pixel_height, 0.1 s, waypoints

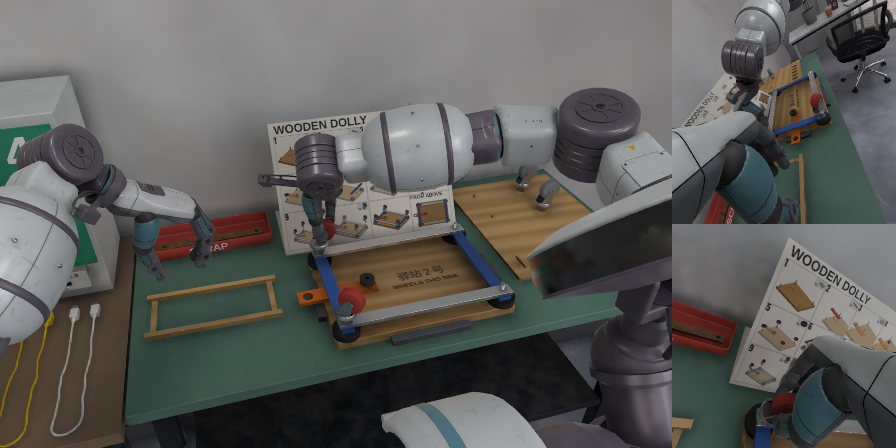R -50 663 936, -1 100 0, 12 0 99, 21, tips 18 38 153, 30 78 154, 6 81 154. L -274 557 701, 0 100 0, -83 0 -56, 42, tips 21 -27 153, 29 -90 155, 5 -89 155. Base. Camera 771, -1 57 82, 100 3 0

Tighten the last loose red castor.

R319229109500524499486t510526491i499483494m500490496 L179262213500501501499t500500500i500500499m500500500 B501500500
